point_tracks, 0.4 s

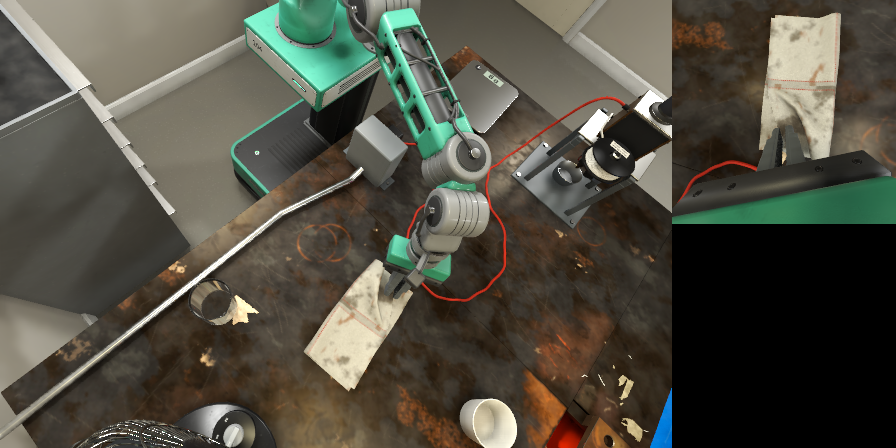R 120 138 731, -23 59 77, -94 -34 -2, 9. Camera 1579, 15 -37 -92
0: (416.0, 259.6, 0.639)
1: (398.7, 291.4, 0.731)
2: (385.9, 286.7, 0.731)

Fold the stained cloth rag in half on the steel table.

0: (413.8, 259.4, 0.639)
1: (395.9, 290.8, 0.731)
2: (384.9, 286.8, 0.731)
